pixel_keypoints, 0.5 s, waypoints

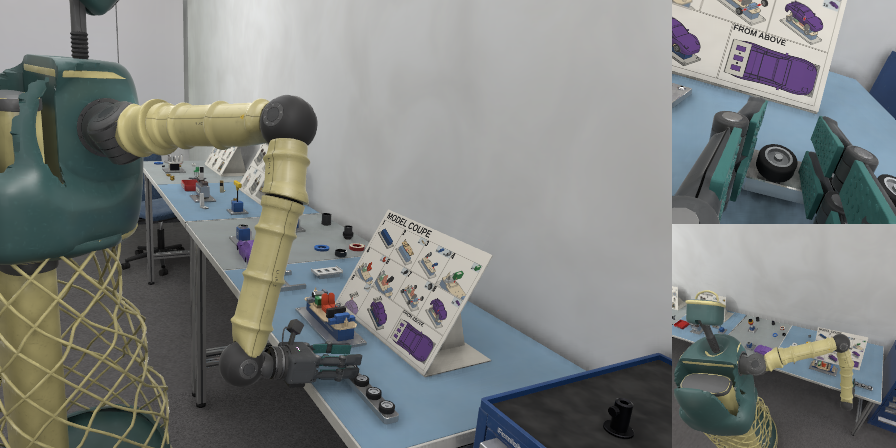R 22 288 1162, 88 9 47, 44 26 -86, 38. Base. Camera 1472, 6 -96 -26

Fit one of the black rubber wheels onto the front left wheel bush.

R458704501505695494514709508 B500500500
